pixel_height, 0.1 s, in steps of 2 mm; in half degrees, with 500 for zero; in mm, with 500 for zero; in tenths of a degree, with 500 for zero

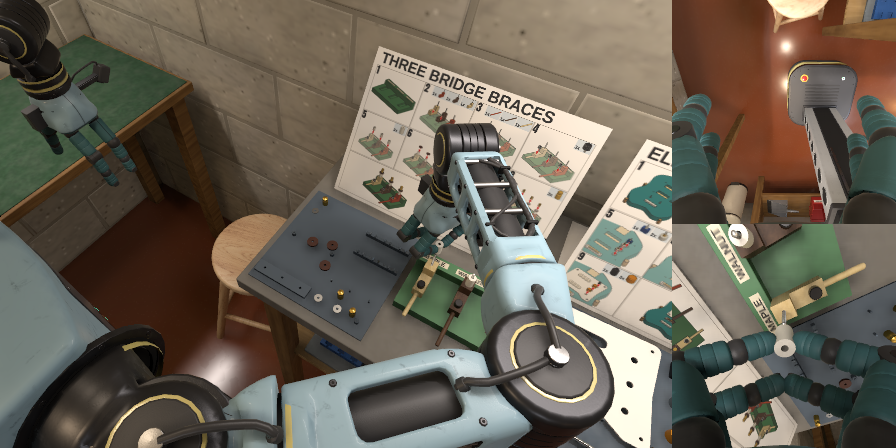R 177 600 397, 0 100 -1, -85 0 -53, 8, tips 19 -11 109, 19 13 109, -19 6 108, -19 -6 108. L -392 506 500, 0 100 0, 86 0 -52, 112, tips 19 66 131, 19 -66 131, -19 -66 131, -19 66 131. Base. Camera 1553, 2 81 59, 100 -2 0

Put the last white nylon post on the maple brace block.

R428245473500500500492t500503498i500495497m500498498r500502498 L091155524500500500500 B500500500
